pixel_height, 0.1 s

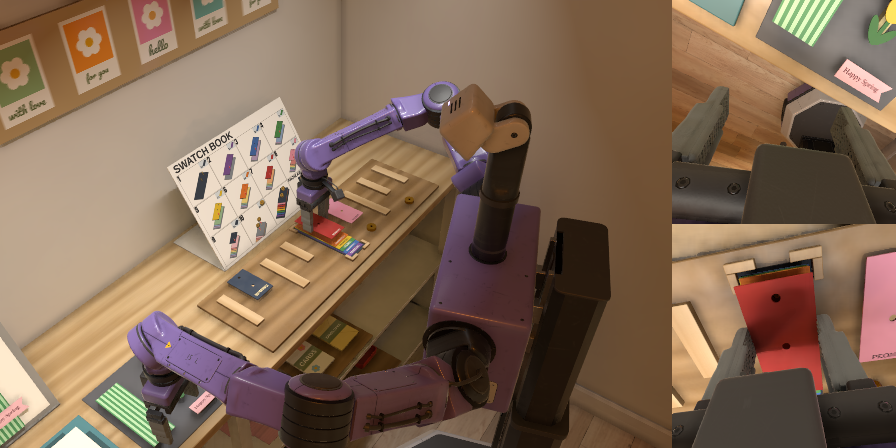R -60 1098 1314, 0 100 -1, 58 1 81, 57. L -296 1026 676, 0 100 0, 28 0 96, 94. Camera 1150, 0 65 76, 100 0 0

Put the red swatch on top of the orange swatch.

R315220049501501500490 L177412123
